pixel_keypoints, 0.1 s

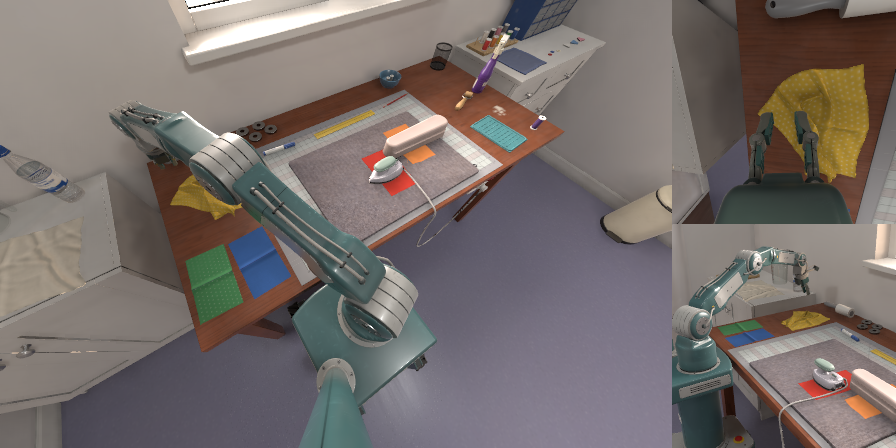R -537 -192 714, -31 26 92, 80 -44 39, 24. Base. Camera 665, 0 -48 -87

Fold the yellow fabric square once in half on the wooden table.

R314382507326418509338412503 B500500500
